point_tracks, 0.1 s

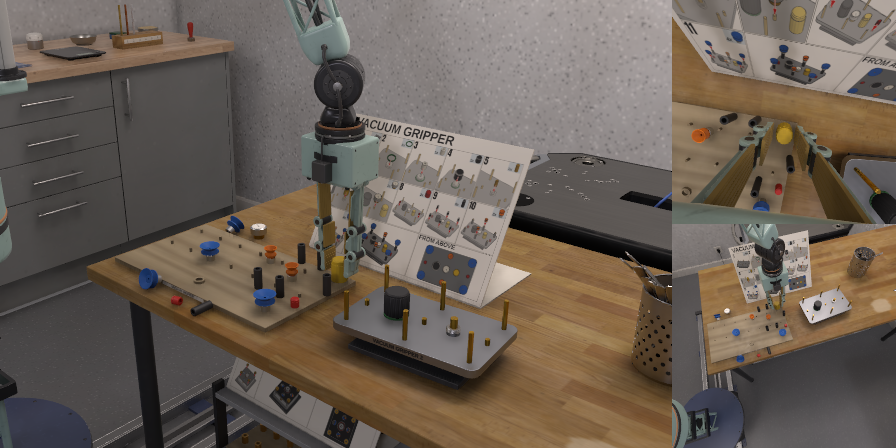R 7 67 1435, 0 93 37, 78 23 -58, 42. Base. Camera 650, 0 -93 -37
0: (338.8, 198.7, 1.390)
1: (325.9, 254.3, 1.453)
2: (351.4, 262.9, 1.416)
base: (0.000, 0.000, 0.000)

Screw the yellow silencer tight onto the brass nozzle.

0: (338.8, 199.2, 1.390)
1: (330.8, 256.3, 1.446)
2: (346.4, 261.6, 1.424)
